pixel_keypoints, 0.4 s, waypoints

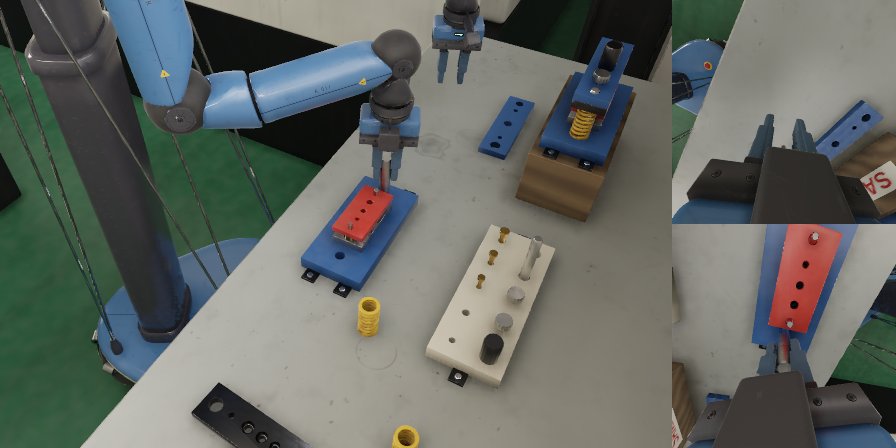R 86 -93 1052, -1 69 73, -100 -7 5, 20. L 238 -309 1263, -1 68 73, 100 7 -5, 29. Base. Camera 789, 0 -69 -73

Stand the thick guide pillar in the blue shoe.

R553336502563421501534418502 L621198500 B500500500
